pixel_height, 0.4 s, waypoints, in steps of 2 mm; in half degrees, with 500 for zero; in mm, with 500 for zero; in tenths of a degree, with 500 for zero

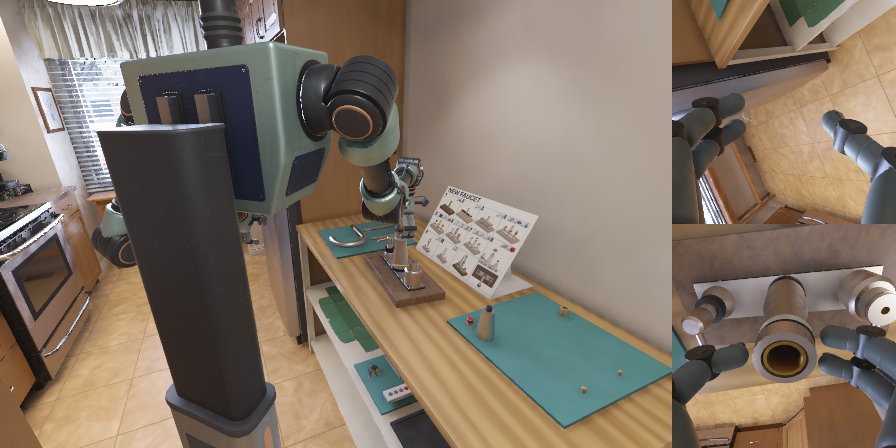R 208 461 1041, -7 100 1, 18 2 -98, 50, tips 0 -34 131, 12 33 132, -12 33 132. L -313 463 1125, 17 72 68, -22 70 -68, 60, tips 0 39 145, 12 -38 147, -12 -38 146. Base. Camera 1498, -2 37 93, 100 5 0

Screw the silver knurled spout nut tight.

R400233519501443492501t500500500i500501500m500501501 L258231518t500500500i500500500m500500500 B500500500
